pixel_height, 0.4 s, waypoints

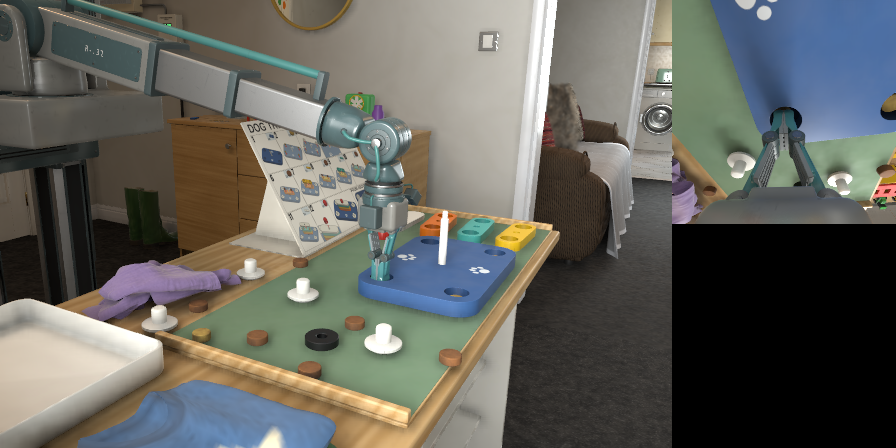R 81 350 937, 0 100 0, 81 0 -59, 0. Camera 389, 0 27 96, 100 -1 0

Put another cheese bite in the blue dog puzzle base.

R382274038
